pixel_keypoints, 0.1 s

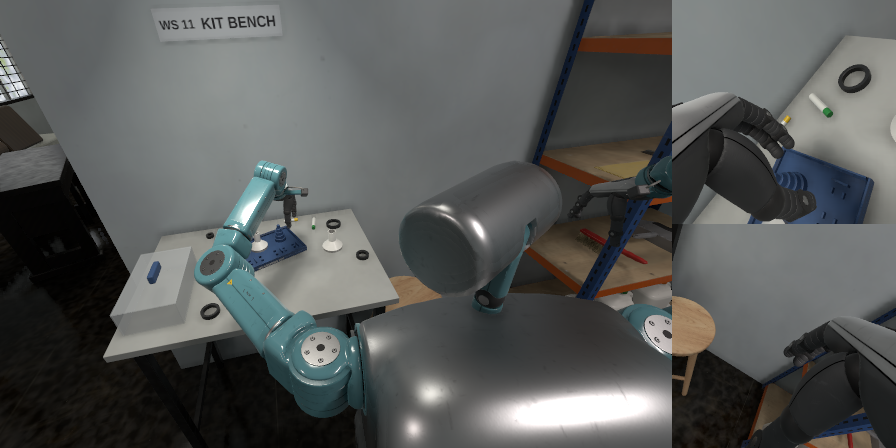R 586 5 681, 4 84 53, -7 -53 84, 96, tips 15 -12 123, 21 106 124, 4 106 125. L -148 -17 969, 4 84 53, 1 53 -85, 48, tips 15 -16 125, 24 -78 125, 6 -79 126. Base. Camera 616, -4 -84 -53

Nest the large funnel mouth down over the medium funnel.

R778429500 L463439500464499497470481504t500500500i500500500m500500500 B500500500
